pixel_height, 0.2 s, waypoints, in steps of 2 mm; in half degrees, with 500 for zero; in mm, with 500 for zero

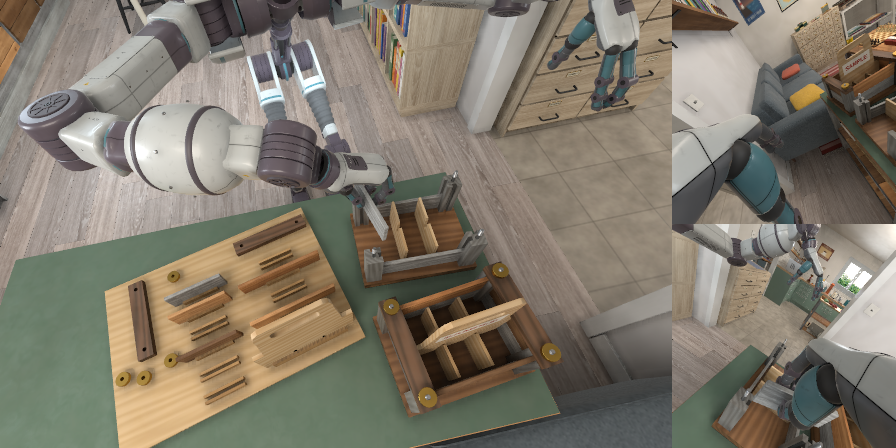R 20 573 394, 6 100 5, 96 -7 26, 2, tips 16 46 153, 36 66 155, 8 71 155. L 478 477 605, 1 100 0, -34 0 94, 119, tips 21 14 152, 30 -130 154, 6 -130 154. Camera 1523, -6 86 50, 100 7 0

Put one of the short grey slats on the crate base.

R364197475497506503498t510524492i495488495m500484492 L576080523
